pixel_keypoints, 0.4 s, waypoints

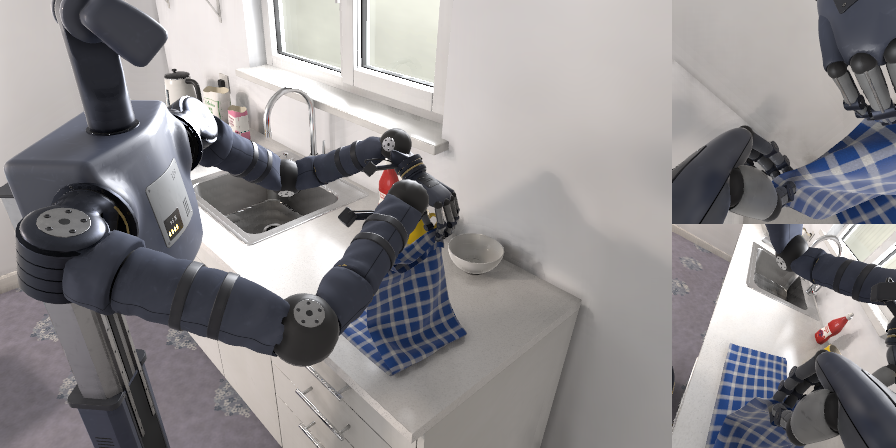R 88 77 1069, 3 85 52, -23 -50 84, 0, tips 16 42 122, 21 57 124, 4 58 124, -12 54 122, -27 56 109. L 221 23 1153, 18 92 34, -60 -17 78, 2, tips 16 -41 122, 21 -58 124, 4 -58 125, -13 -54 121, -28 -57 109. Camera 1789, -3 -85 -52

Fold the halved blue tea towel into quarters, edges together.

R529490543531568539528556543t500503499i500498500m500499500r500500500l500500500 L575448547582521538587522542t500496499i500503499m500502500r500500500l500500500
